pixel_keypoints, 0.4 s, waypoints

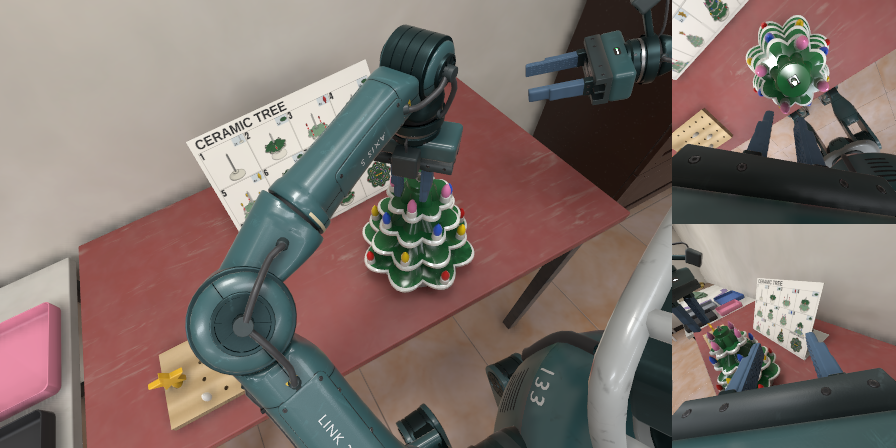R 331 -237 595, -90 5 44, 20 -83 52, 56. L 114 -52 541, 15 55 82, 92 24 -32, 28. Base. Camera 1518, -15 -55 -82

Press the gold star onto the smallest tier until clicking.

R786259500 L499415481525506480499488489
